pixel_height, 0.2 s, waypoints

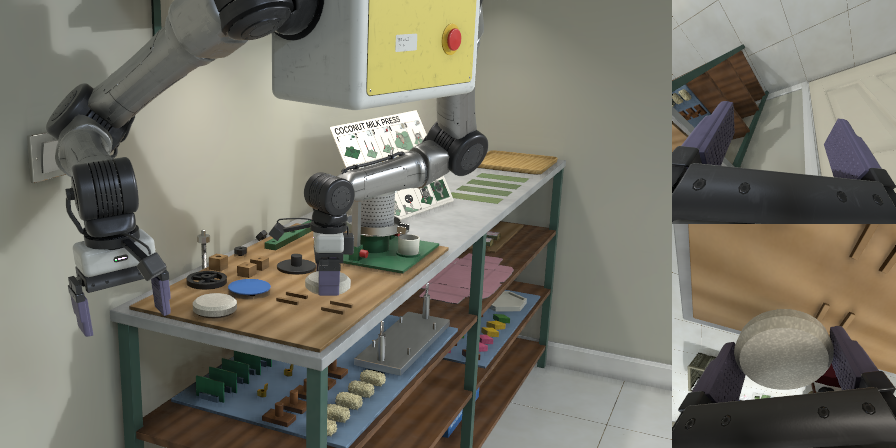R -7 574 1585, 0 100 0, -6 0 100, 86. L -276 440 1076, 7 100 6, -86 9 -50, 94. Base. Camera 668, 0 28 96, 100 -2 0

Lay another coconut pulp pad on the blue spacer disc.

R340264112500500500490 L123312228 B500500500
